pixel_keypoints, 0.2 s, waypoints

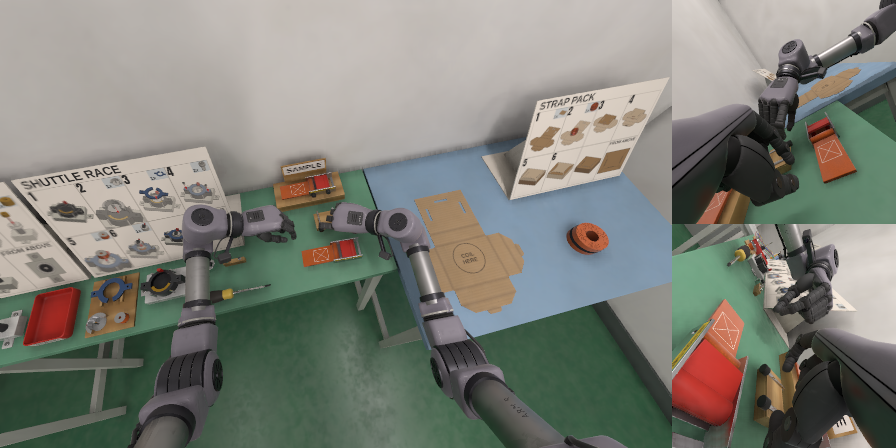R 2 -3 783, -29 -4 96, -95 -13 -29, 30, tips 15 16 109, 24 77 109, 5 44 74, -11 40 66, -27 38 59. L -133 36 732, 40 38 83, -85 48 19, 4, tips 15 -33 125, 22 -60 125, 5 -43 74, -11 -40 66, -27 -38 60. Base. Head -11 63. Camera 741, 0 -45 -89

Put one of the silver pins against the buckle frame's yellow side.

R513500501509499502491496499t500500500i500500500m500500499r500500499l500500499 L424493499449520499454516501t500500500i500500500m500500501r500500500l500500500 B500500500
